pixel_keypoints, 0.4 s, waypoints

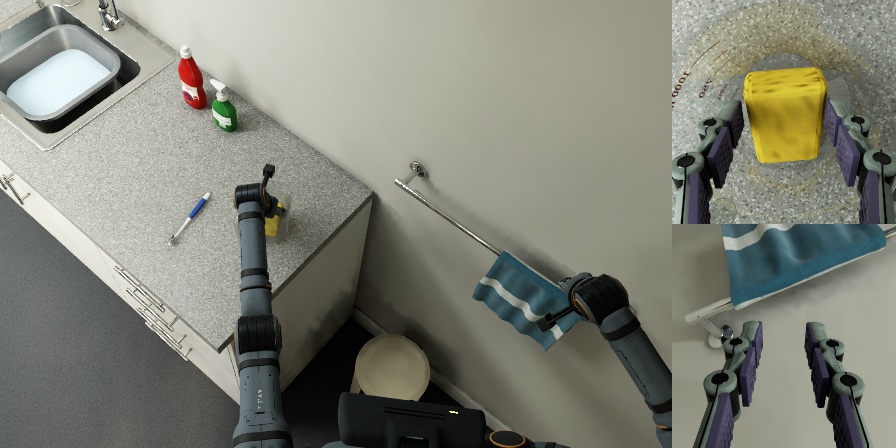R 466 140 1258, 16 8 98, -51 -85 15, 32. L -177 -36 1669, 7 10 99, 96 25 -9, 60. Camera 1505, 5 -51 -86

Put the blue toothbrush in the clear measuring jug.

R747607500 L415437437441456441411439442
